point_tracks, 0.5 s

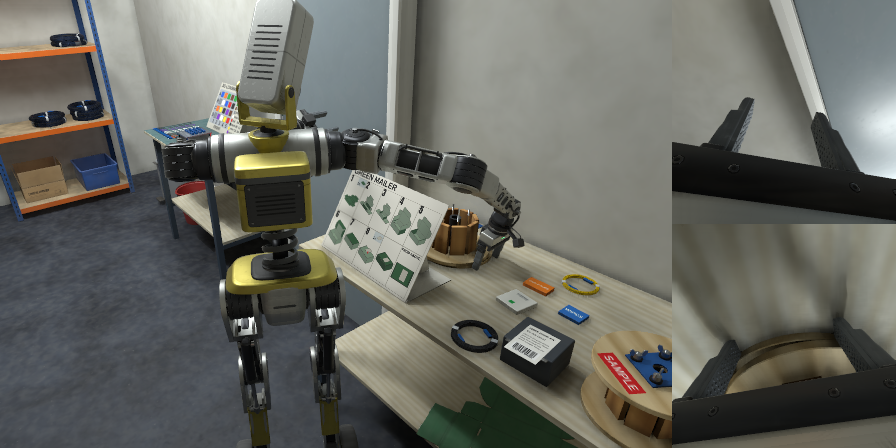R 482 115 1518, -11 80 58, -76 31 -57, 100. L -24 -340 1578, 78 -30 55, -53 -79 31, 62. Base. Camera 1620, -2 -89 -46
0: (496.9, 229.1, 1.448)
1: (495.8, 252.5, 1.552)
2: (474.1, 265.6, 1.484)
10: (298.4, 127.9, 1.512)
11: (321.5, 112.1, 1.591)
12: (334.4, 130.0, 1.566)
base: (0.000, 0.000, 0.000)

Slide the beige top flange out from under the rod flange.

0: (491.0, 226.5, 1.462)
1: (490.2, 249.8, 1.566)
2: (468.4, 262.6, 1.498)
10: (298.3, 128.0, 1.513)
11: (321.4, 112.1, 1.591)
12: (334.3, 130.0, 1.566)
